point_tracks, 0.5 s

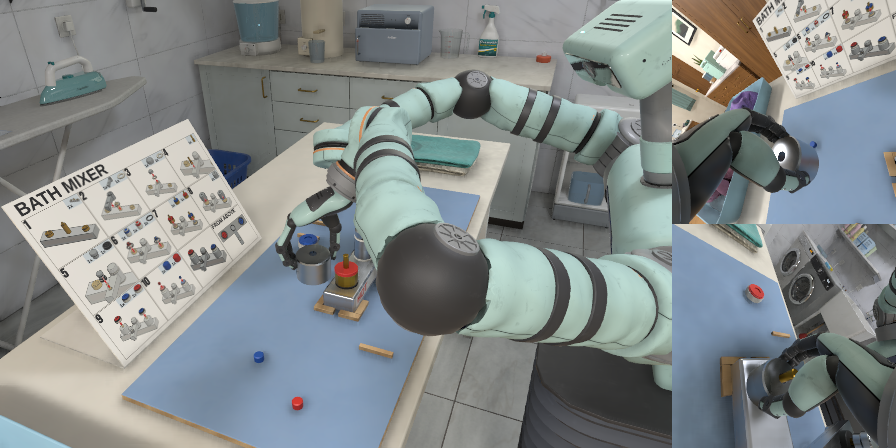R 89 -7 1027, 3 87 50, 94 -19 28, 44, tips 13 11 104, 20 67 105, 6 68 105. L -34 47 729, 3 87 50, 97 -14 20, 43, tips 14 -12 105, 19 -66 105, 5 -68 105. Base. Camera 587, -3 -87 -50
0: (379.4, 165.8, 0.967)
1: (364.2, 222.8, 1.018)
2: (392.7, 216.9, 1.036)
3: (0.013, 0.011, 0.104)
4: (0.020, 0.067, 0.105)
5: (0.006, 0.068, 0.105)
10: (307.3, 180.5, 0.670)
11: (332.6, 252.0, 0.736)
12: (290.3, 258.8, 0.723)
13: (0.014, -0.012, 0.105)
14: (0.019, -0.066, 0.105)
15: (0.005, -0.068, 0.105)
base: (0.000, 0.000, 0.000)

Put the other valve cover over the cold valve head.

0: (379.1, 168.1, 0.969)
1: (367.3, 224.1, 1.022)
2: (389.1, 219.5, 1.036)
3: (0.014, 0.036, 0.099)
4: (0.019, 0.055, 0.103)
5: (0.005, 0.055, 0.102)
10: (307.6, 180.2, 0.670)
11: (328.0, 252.6, 0.734)
12: (295.6, 257.8, 0.724)
13: (0.014, -0.028, 0.102)
14: (0.019, -0.059, 0.104)
15: (0.005, -0.060, 0.103)
